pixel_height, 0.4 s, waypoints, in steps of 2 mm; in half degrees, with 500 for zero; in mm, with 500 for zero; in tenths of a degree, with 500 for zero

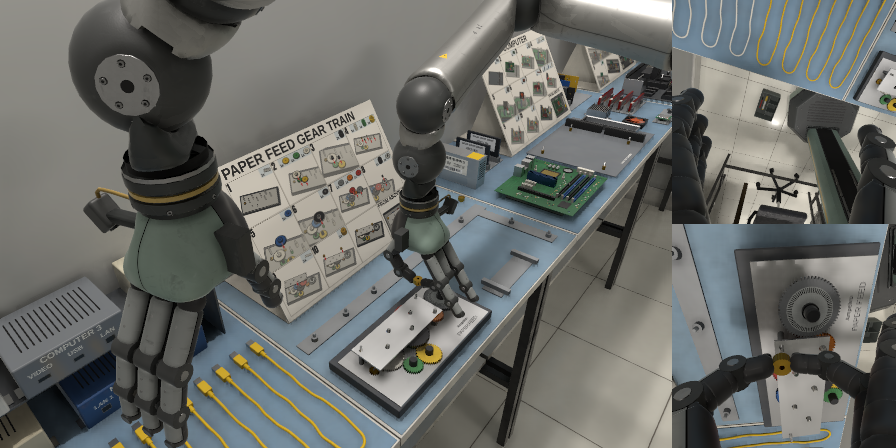R 113 545 634, 4 100 -4, 75 -5 -66, 11, tips 0 -17 129, 23 88 141, 0 12 130, -23 88 141. L -115 306 285, 0 100 0, 49 0 87, 126, tips 0 76 145, 23 -74 147, 0 -74 147, -23 -74 147. Base. Camera 1426, -3 55 84, 100 5 0

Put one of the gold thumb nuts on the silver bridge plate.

R416291434500500500489t500503499i500503498m500495498r500503498 L218346560 B500500500
